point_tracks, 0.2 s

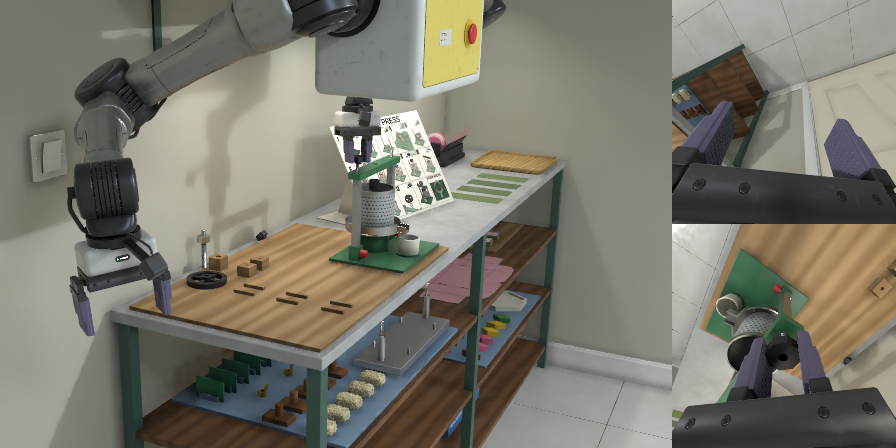R 49 -152 1976, 1 98 19, -95 7 -31, 29. L -281 118 1157, 5 94 34, -86 21 -46, 94. Base. Camera 668, 2 -96 -28
0: (356.5, 103.1, 1.954)
1: (366.7, 155.7, 1.984)
2: (346.6, 156.6, 1.969)
10: (111.6, 226.8, 1.116)
11: (81.7, 322.6, 1.130)
12: (165.0, 300.4, 1.183)
base: (0.000, 0.000, 0.000)

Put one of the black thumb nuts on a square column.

0: (356.0, 107.1, 1.956)
1: (364.1, 159.7, 1.985)
2: (348.1, 160.4, 1.973)
10: (111.7, 226.8, 1.116)
11: (81.8, 322.7, 1.130)
12: (165.1, 300.4, 1.182)
